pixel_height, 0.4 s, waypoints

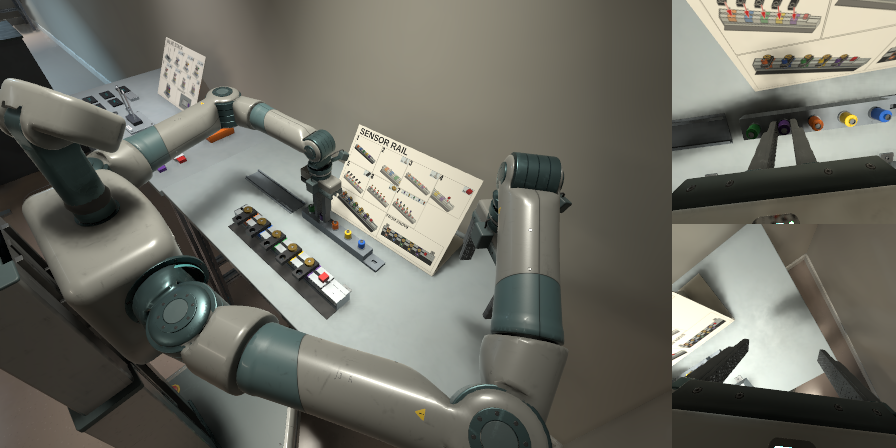R 276 570 394, 0 100 0, 7 0 -100, 128. L -52 763 789, 0 100 0, 70 0 -71, 24. Base. Camera 814, -1 71 70, 100 1 0

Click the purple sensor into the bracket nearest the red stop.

R477281244500500500500 L322211066500500500476 B500500500
